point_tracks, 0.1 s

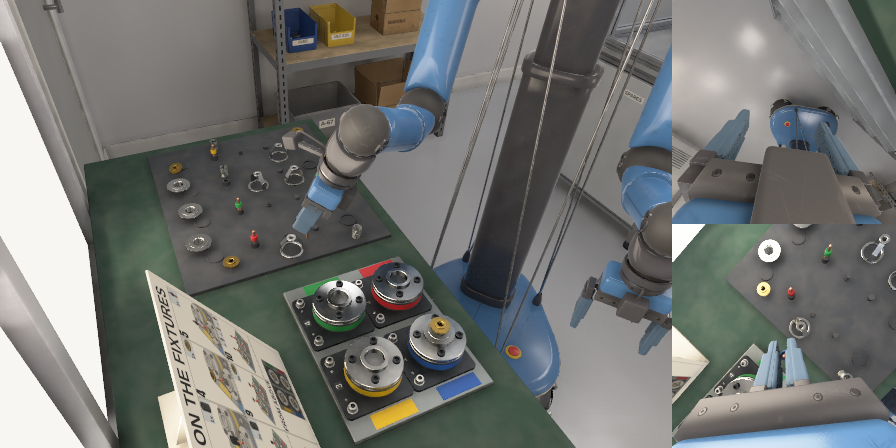R -56 -4 882, -44 60 67, 23 -65 73, 12. L 447 174 812, -2 75 66, -87 -34 36, 94. Base. Camera 704, 2 -75 -66
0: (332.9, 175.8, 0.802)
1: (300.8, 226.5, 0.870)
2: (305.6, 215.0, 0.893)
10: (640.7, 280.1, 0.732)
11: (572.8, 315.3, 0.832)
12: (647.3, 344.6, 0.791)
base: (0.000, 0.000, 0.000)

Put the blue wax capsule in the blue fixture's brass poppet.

0: (360.7, 190.8, 0.767)
1: (326.1, 240.4, 0.840)
2: (328.9, 232.6, 0.854)
10: (640.9, 280.2, 0.732)
11: (572.8, 315.3, 0.832)
12: (647.4, 344.6, 0.791)
